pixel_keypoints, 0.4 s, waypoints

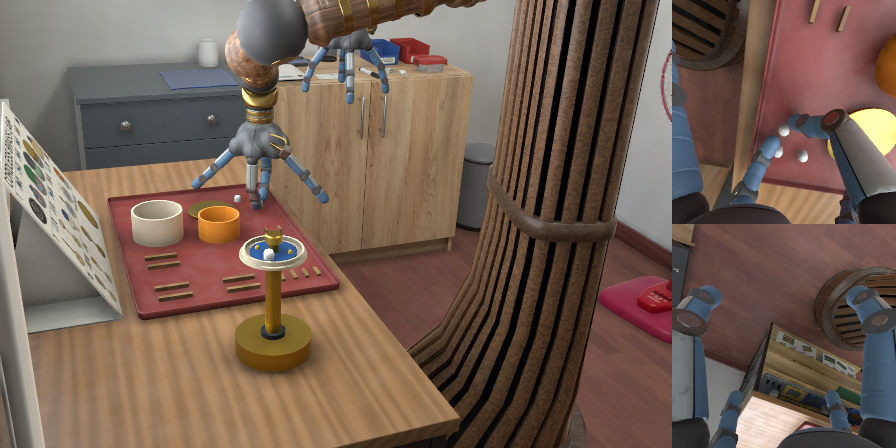R 26 -375 2051, -4 91 42, 9 42 -90, 195, tips 0 -110 179, 109 0 179, 0 109 179, -109 0 179. L -171 -58 1675, -5 91 42, -17 41 -90, 25, tips 0 22 179, 146 0 158, 0 -22 179, -146 0 157. Base. Camera 681, 4 -91 -42

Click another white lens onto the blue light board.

R511229500505280500513310500t500500500i500500500m500500500r500500500 L423384500421464505425457495t500490500i500500500m500509500r501500501 B500500500
